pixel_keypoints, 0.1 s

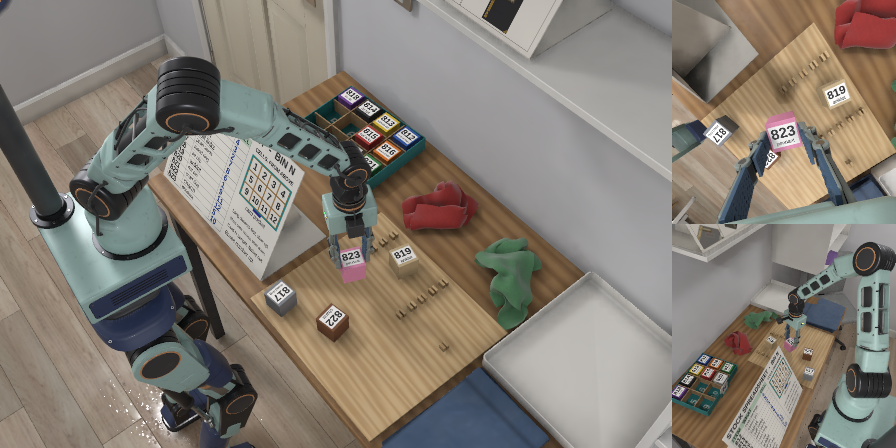R 32 64 1575, 4 60 80, 97 -22 12, 48. Base. Camera 2251, -4 -60 -80

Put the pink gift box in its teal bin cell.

R518469503505526504533518502
